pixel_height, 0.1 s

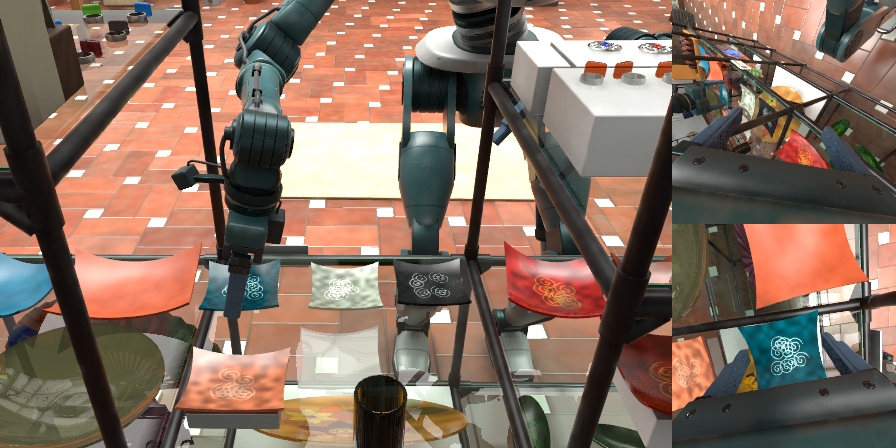R -136 488 634, -23 97 -2, -6 1 100, 99. L 281 408 824, -66 73 -19, 73 68 4, 110. Camera 538, -1 53 85, 100 1 0

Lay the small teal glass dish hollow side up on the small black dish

R238275060500495500494 L523162127504497502500
